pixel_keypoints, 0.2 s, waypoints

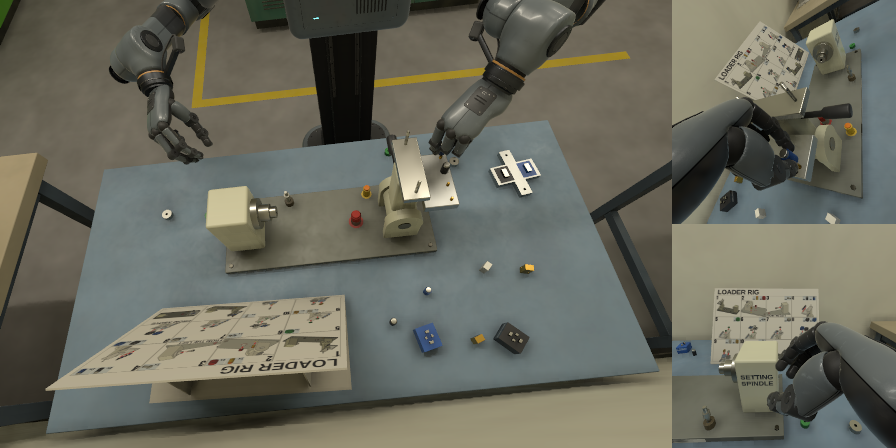R -288 -162 696, 62 60 51, -25 77 -59, 29, tips 17 24 124, 26 69 125, 6 70 125, -13 40 66. L 210 -148 633, 0 42 91, 73 -62 29, 2, tips 18 -34 123, 25 -60 125, 6 -45 64, -14 -43 57. Base. Camera 752, -5 -39 -92

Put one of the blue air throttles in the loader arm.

R313318500371373503357397497t500500500i500500500m500500500r500500500 L630314502610382500605389503t502493498i499508498m500500500r500500500 B500500500
